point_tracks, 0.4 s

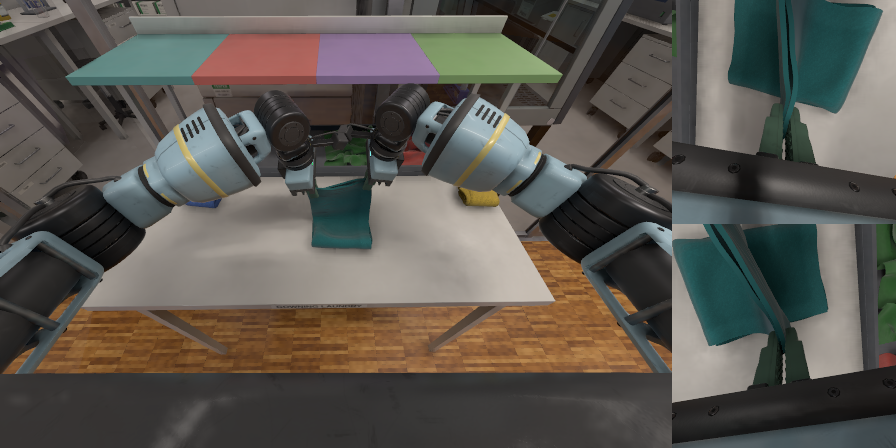R 77 -100 588, -16 41 90, -1 -91 41, 5. L -53 -78 570, 16 41 90, 0 91 -42, 5. Base. Head 0 52. Camera 1337, 0 -62 -78
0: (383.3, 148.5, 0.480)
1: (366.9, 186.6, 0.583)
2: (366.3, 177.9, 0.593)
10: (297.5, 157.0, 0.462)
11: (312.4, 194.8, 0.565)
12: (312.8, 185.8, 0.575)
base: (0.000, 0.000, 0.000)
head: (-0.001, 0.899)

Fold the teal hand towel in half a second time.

0: (379.4, 153.8, 0.525)
1: (365.0, 188.1, 0.628)
2: (364.5, 180.5, 0.638)
10: (300.7, 159.4, 0.512)
11: (313.7, 193.0, 0.616)
12: (314.0, 186.4, 0.624)
head: (-0.001, 0.898)
